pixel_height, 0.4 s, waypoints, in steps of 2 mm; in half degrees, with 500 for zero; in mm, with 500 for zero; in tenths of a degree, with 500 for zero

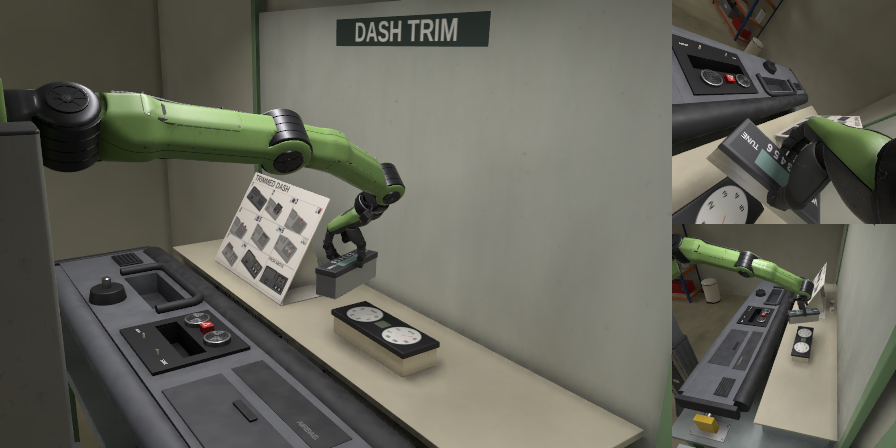R 32 454 1329, 12 97 20, -84 -1 54, 48, tips 16 15 125, 24 78 125, 7 79 125, -10 43 56. Base. Camera 1505, 0 27 96, 100 -1 0

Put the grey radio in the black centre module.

R347257527499500500485t502532492i498482497m499484496r500500500 B442499516
